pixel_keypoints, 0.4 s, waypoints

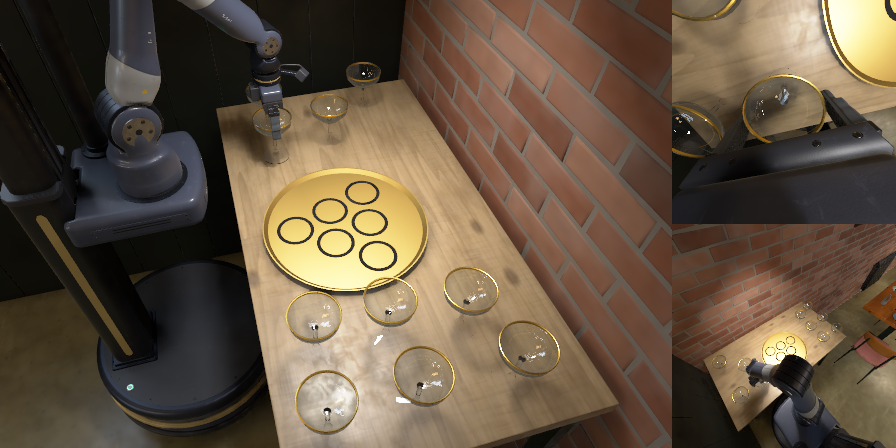R -162 -261 1269, 0 67 74, 27 71 -65, 101. Base. Camera 888, -1 -67 -74

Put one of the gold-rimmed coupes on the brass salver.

R440289446441334449449375450
